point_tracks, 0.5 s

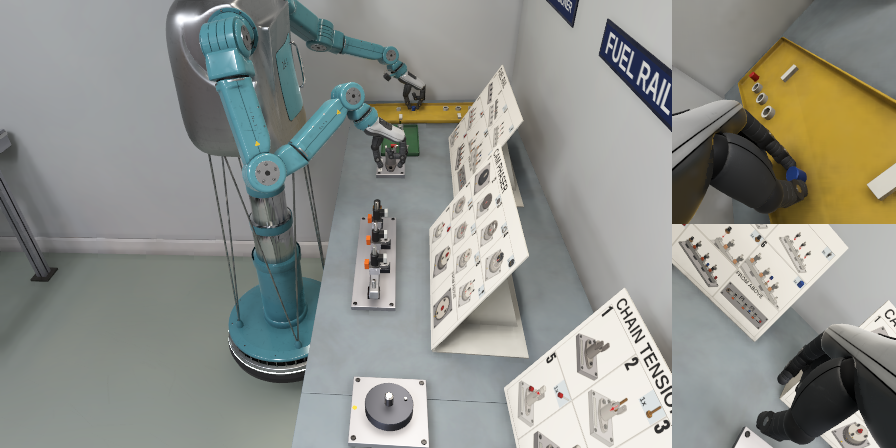R 145 -162 1377, 6 81 58, 99 1 -11, 22, tips 15 21 124, 15 73 125, 6 43 74. L 308 -463 2018, 6 81 59, -99 -1 11, 7, tips 15 -29 124, 16 -58 126, 6 -44 74. Base. Camera 1704, -6 -81 -58
0: (389.4, 120.9, 1.307)
1: (381.4, 162.4, 1.379)
2: (397.1, 162.3, 1.375)
3: (0.015, 0.021, 0.124)
4: (0.015, 0.073, 0.125)
5: (0.006, 0.043, 0.074)
10: (414.4, 75.0, 1.948)
11: (410.1, 105.0, 2.020)
12: (417.0, 104.9, 2.017)
13: (0.015, -0.029, 0.124)
14: (0.016, -0.058, 0.126)
15: (0.006, -0.044, 0.074)
base: (0.000, 0.000, 0.000)

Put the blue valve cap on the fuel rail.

3: (0.015, 0.022, 0.124)
5: (0.006, 0.043, 0.075)
10: (414.6, 66.1, 1.928)
11: (411.1, 96.7, 2.000)
12: (416.3, 96.6, 1.997)
13: (0.017, -0.045, 0.119)
14: (0.019, -0.042, 0.119)
15: (0.006, -0.044, 0.071)
